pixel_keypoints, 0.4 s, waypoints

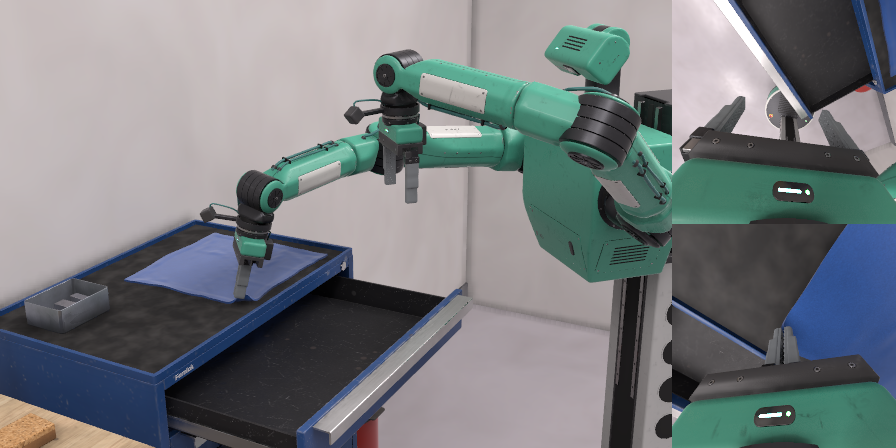R -191 133 1799, -22 94 26, -21 -31 93, 3. L 116 -67 1637, 3 94 33, -25 -31 92, 110. Camera 1702, -3 -94 -33

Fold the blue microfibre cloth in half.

R414467505405556505407549508 L563345500553428500576457500
